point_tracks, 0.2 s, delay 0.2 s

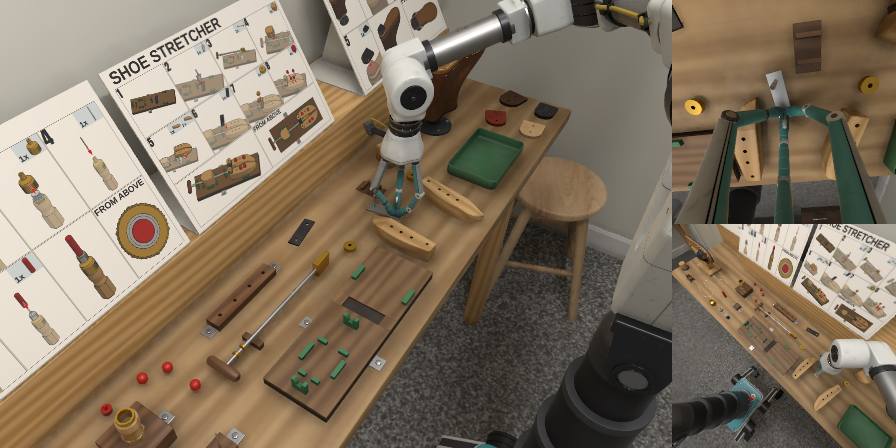R 127 -31 1211, 0 72 69, 94 -23 24, 3, tips 0 -7 200, 7 5 200, -6 4 200. Base. Camera 835, 0 -72 -69
0: (399.6, 163.1, 1.128)
1: (390.1, 209.5, 1.208)
2: (400.0, 207.1, 1.213)
3: (0.000, -0.007, 0.200)
4: (0.007, 0.005, 0.200)
5: (-0.006, 0.004, 0.200)
base: (0.000, 0.000, 0.000)

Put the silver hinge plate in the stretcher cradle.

0: (400.1, 155.9, 1.116)
1: (391.1, 203.0, 1.196)
2: (399.9, 200.9, 1.201)
3: (0.000, 0.002, 0.197)
4: (-0.005, -0.003, 0.195)
5: (0.003, -0.002, 0.196)
